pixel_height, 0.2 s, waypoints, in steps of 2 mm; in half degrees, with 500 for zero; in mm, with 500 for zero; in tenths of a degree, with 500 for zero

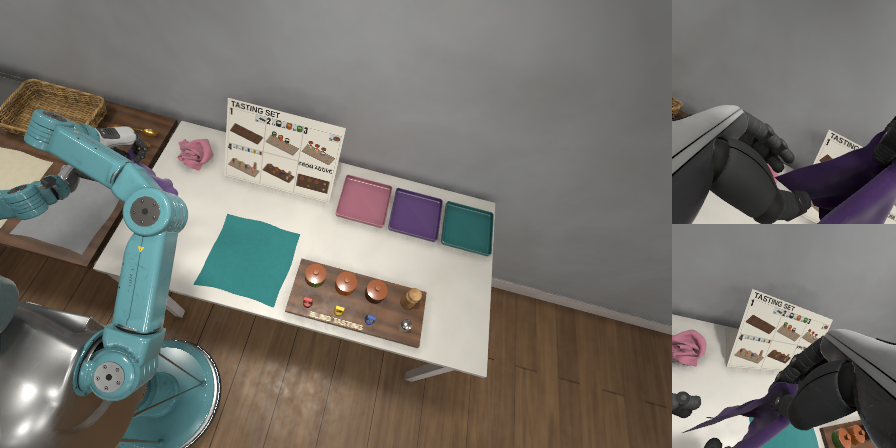R -456 824 594, -5 100 7, 79 0 62, 0, tips 15 47 121, 21 57 125, 4 56 124. L -517 891 605, 89 38 27, 29 0 -96, 34, tips 15 -22 124, 21 -71 125, 4 -71 125. Base. Camera 2051, 9 89 46, 100 -10 0

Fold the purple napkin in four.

R130156614t504516492i498482492m500495498 L120166578500500500501t500500500i500501500m500500500 B500500500
